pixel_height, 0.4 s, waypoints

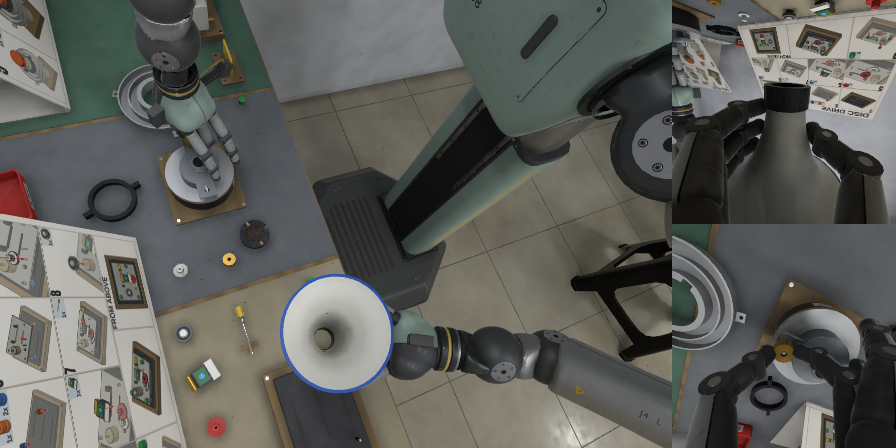R -118 681 396, 0 100 0, 79 0 -61, 16, tips 0 -18 145, 23 80 144, 0 16 146, -23 78 145. L 110 592 58, -99 12 10, -10 -3 -99, 38, tips 0 29 145, 23 -25 146, 0 -26 146, -23 -33 146. Base. Camera 766, 19 92 35, 98 -20 0

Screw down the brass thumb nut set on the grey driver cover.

R189137086500504501503t500499500i500500500m500502500r500500500 L327335174500500500485t500491498i500504499m500508498r500505499 B500500500
